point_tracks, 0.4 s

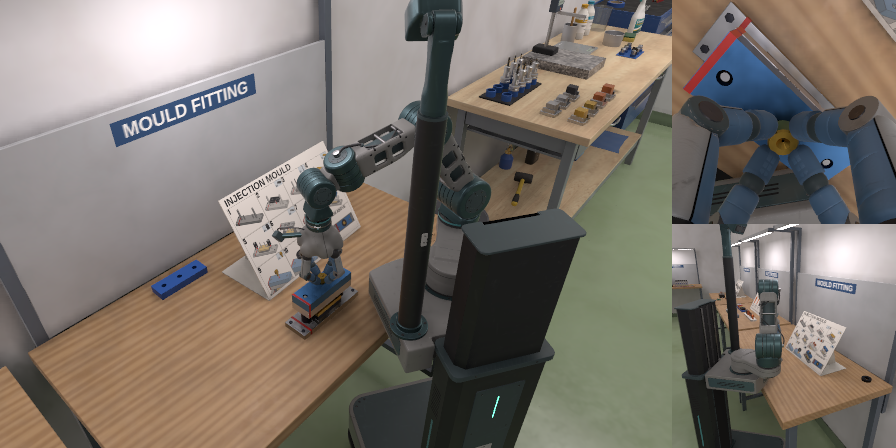R -34 127 1256, 3 78 62, 66 -48 58, 19, tips 0 -20 155, 19 0 155, 0 18 154, -19 0 155. Base. Camera 1819, -1 -81 -59
0: (318.7, 236.9, 1.181)
1: (316.0, 278.1, 1.244)
2: (326.6, 269.5, 1.267)
3: (0.000, -0.020, 0.155)
4: (0.019, 0.000, 0.155)
5: (0.000, 0.018, 0.154)
6: (-0.019, 0.000, 0.155)
base: (0.000, 0.000, 0.000)

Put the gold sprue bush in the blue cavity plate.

0: (318.9, 240.3, 1.187)
1: (318.2, 279.5, 1.254)
2: (324.8, 274.1, 1.268)
3: (0.000, -0.013, 0.153)
4: (0.007, 0.000, 0.149)
5: (0.000, 0.009, 0.150)
6: (-0.007, 0.000, 0.149)
